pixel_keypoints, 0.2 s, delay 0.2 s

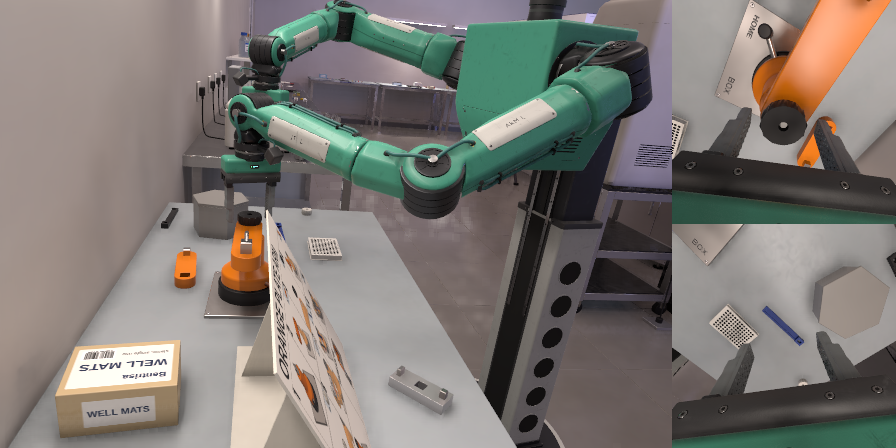R -184 -220 1214, -10 94 33, -92 -21 34, 70. L -179 -20 983, -9 94 33, -90 7 -44, 70. Base. Camera 515, 9 -94 -34

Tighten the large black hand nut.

R429297500 L415400500398492484429478516 B500500500
